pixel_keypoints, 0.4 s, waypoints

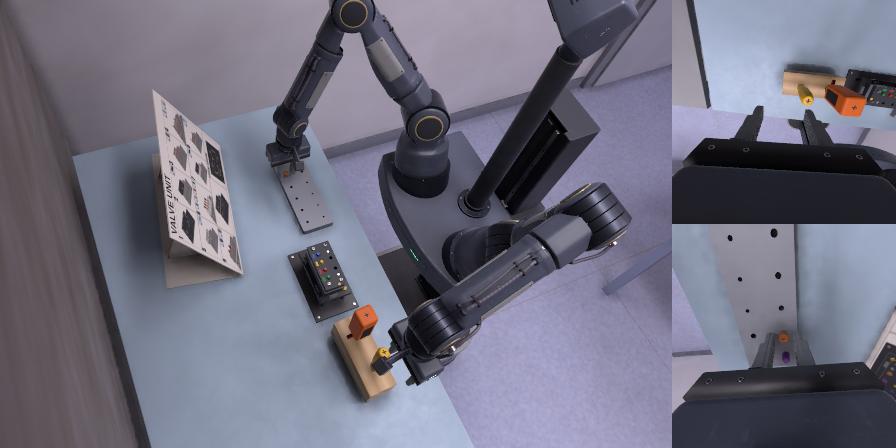R -139 -149 1574, -12 48 87, -91 30 -30, 26. L 132 274 1094, -13 49 86, -44 -81 39, 58. Base. Camera 1349, 12 -49 -86

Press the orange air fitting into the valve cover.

R452383503455418502443424504 L581680500555679501577737499 B500500500
